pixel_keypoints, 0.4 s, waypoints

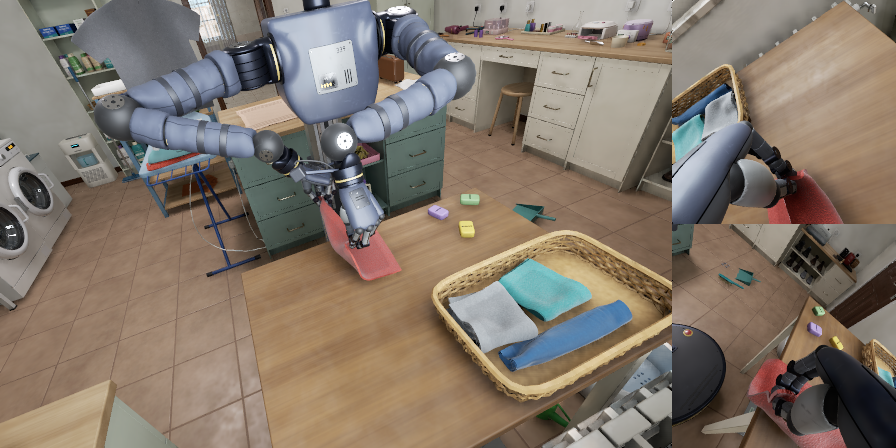R -43 -60 872, 12 80 58, 93 -29 22, 0, tips 16 44 122, 24 57 125, 6 55 124, -10 43 56, -22 41 51. L 40 40 708, -2 66 75, -50 -66 56, 0, tips 13 -38 126, 20 -49 125, 8 -50 126, -10 -43 56, -22 -42 51. Base. Camera 584, -15 -79 -59

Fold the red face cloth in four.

R498404520493465512500464514t502517492i498490496m499490495r500500500l500500500 L535469516525518517532530512t505469486i499514494m497514492r500500500l501501501
